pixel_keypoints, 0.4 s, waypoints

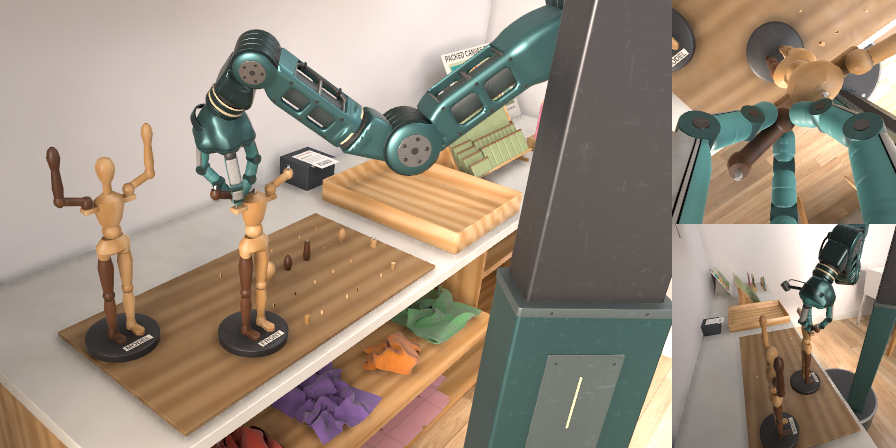R -164 -53 1092, 7 80 60, 97 9 -23, 13, tips 0 -15 152, 12 7 152, -13 8 152. Base. Camera 785, 6 -89 -46

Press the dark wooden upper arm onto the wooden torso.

R387359500394454499406455502t500516492i480488486m521488487 B500500500
